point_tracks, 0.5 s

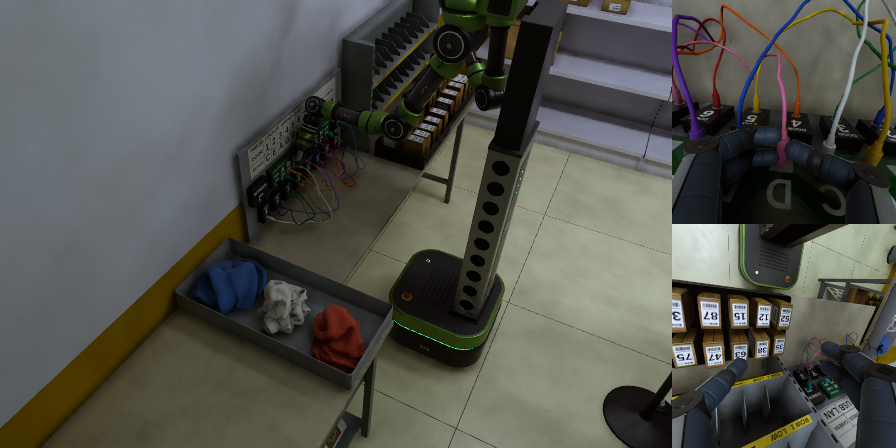R 428 -620 2384, -32 89 32, -20 26 -94, 80, tips 0 -49 146, 12 48 147, -12 48 147. L -125 -247 2229, -9 67 74, -48 62 -62, 3, tips 0 9 127, 12 -10 131, -12 -11 130. Base. Camera 1490, 1 -74 -67
0: (446.4, 49.2, 2.346)
1: (436.0, 77.0, 2.431)
2: (435.2, 77.4, 2.337)
3: (0.000, -0.049, 0.146)
4: (0.012, 0.048, 0.147)
5: (-0.012, 0.048, 0.147)
10: (305.0, 137.4, 2.141)
11: (302.1, 162.6, 2.222)
12: (305.1, 159.4, 2.236)
13: (0.000, 0.009, 0.127)
14: (0.012, -0.010, 0.131)
15: (-0.012, -0.011, 0.130)
base: (0.000, 0.000, 0.000)

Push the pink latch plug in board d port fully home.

0: (445.9, 49.3, 2.347)
1: (435.6, 77.0, 2.432)
2: (434.7, 77.4, 2.338)
10: (305.4, 137.4, 2.140)
11: (302.5, 162.4, 2.222)
12: (305.1, 159.6, 2.235)
13: (0.000, 0.000, 0.121)
14: (0.012, -0.001, 0.126)
15: (-0.012, -0.004, 0.126)
